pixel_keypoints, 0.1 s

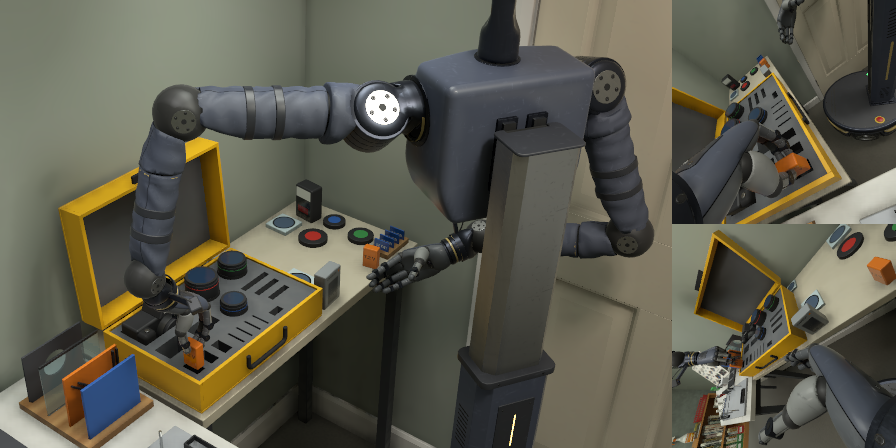R 119 114 1960, -62 48 -63, -69 7 72, 96, tips 15 -12 123, 21 106 124, 4 106 125, -13 107 122, -28 104 102. L -278 232 1798, -6 88 48, -56 37 -74, 15, tips 15 -31 124, 24 -61 125, 6 -61 125, -10 -43 56, -22 -42 51. Base. Camera 1290, 3 -85 -53

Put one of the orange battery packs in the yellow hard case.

Rt500500500i500500500m500500500r500500500 L356602501354682504361675498t504470488i497515494m499512495r500500500l501501501 B500500500
